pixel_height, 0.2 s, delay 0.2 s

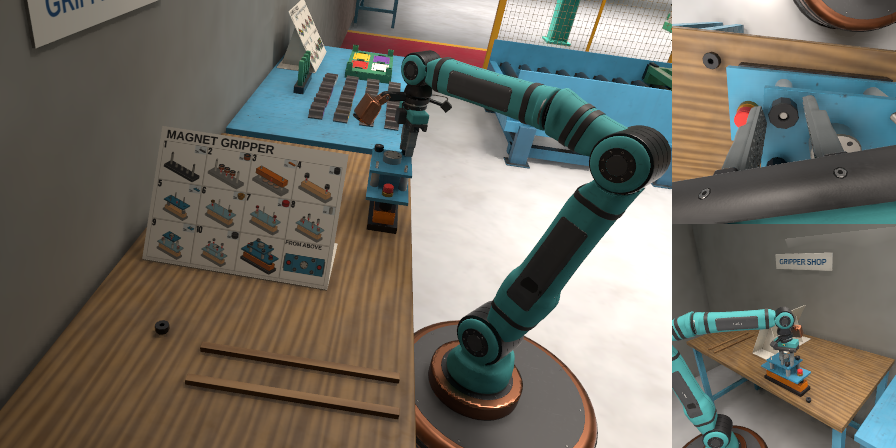R 260 577 1391, 0 100 1, 22 1 -98, 36. Base. Camera 745, 6 52 85, 99 -11 0

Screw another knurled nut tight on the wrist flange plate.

R406148168499387499500 B500500500
